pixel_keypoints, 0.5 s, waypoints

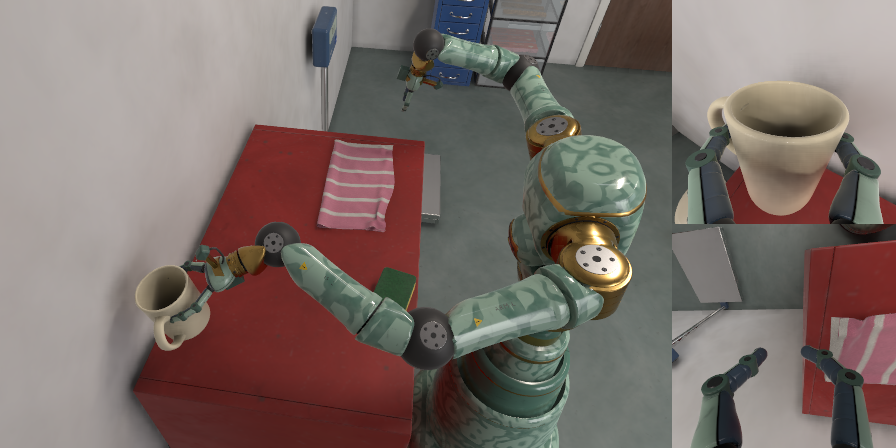R 170 -300 1207, -19 53 82, -17 81 -56, 26, tips 0 -19 96, 0 18 97. L -240 105 719, -90 44 2, -32 -69 65, 70, tips 0 41 97, 0 -40 97. Camera 1660, 1 -69 -73

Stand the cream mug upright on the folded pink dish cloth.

R583261500568308502566330498t500500500i500501501 L412545489336569483341629495t500460494i500556477
